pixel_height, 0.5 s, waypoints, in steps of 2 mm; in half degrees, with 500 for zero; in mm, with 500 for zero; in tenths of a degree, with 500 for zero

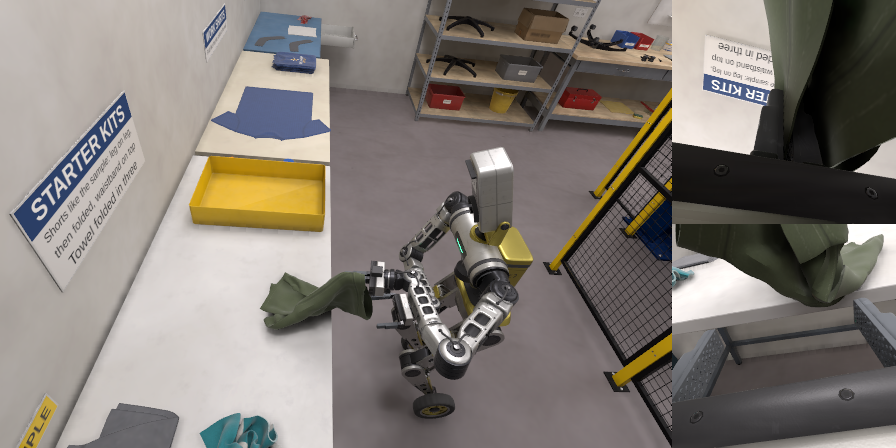R 275 1154 771, -99 7 -11, -11 0 99, 110. L 142 964 776, -98 13 13, -13 0 -99, 4. Base. Camera 2010, 7 68 73, 99 -11 0

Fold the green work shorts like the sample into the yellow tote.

R377296429500501500500 L348260526499501498501 B500500500
